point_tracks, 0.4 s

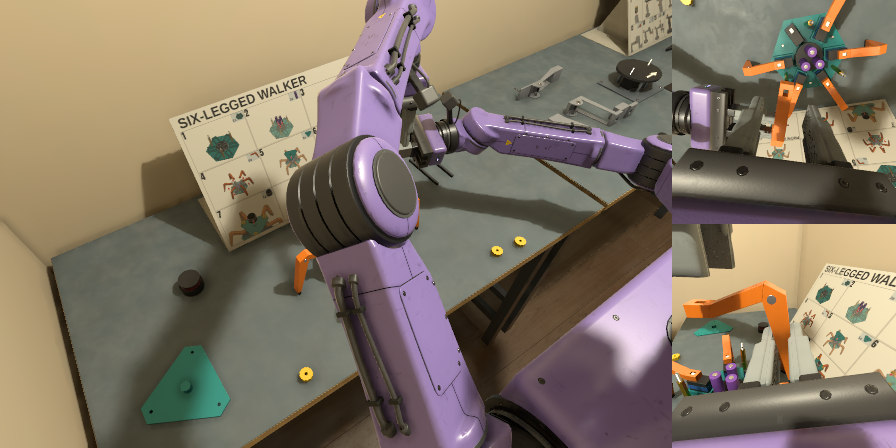R 81 -146 814, -97 20 -14, -24 -86 45, 15. L 90 -145 716, 2 65 76, -97 19 -13, 44. Base. Camera 745, -2 -64 -77
0: (434.3, 137.6, 0.830)
1: (379.1, 155.1, 0.806)
2: (374.0, 140.9, 0.822)
10: (393.5, 73.8, 0.625)
11: (369.4, 141.2, 0.712)
12: (405.3, 135.1, 0.720)
base: (0.000, 0.000, 0.000)

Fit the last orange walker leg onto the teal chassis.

0: (434.5, 138.0, 0.831)
1: (378.8, 154.0, 0.808)
2: (374.7, 142.6, 0.820)
10: (392.3, 82.6, 0.637)
11: (368.8, 147.8, 0.724)
12: (404.0, 141.6, 0.733)
